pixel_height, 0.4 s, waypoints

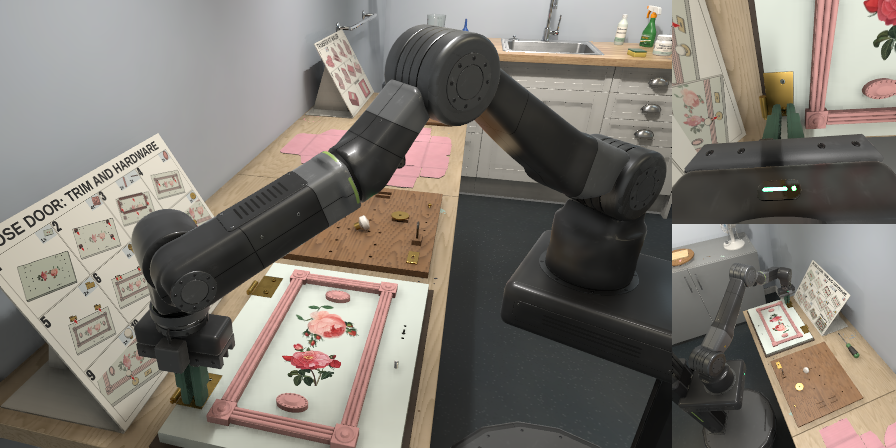R -188 524 518, 0 100 0, 98 0 -21, 8. Base. Camera 545, 0 46 89, 100 0 0

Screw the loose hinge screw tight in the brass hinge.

R194392020500559500515 B500500500
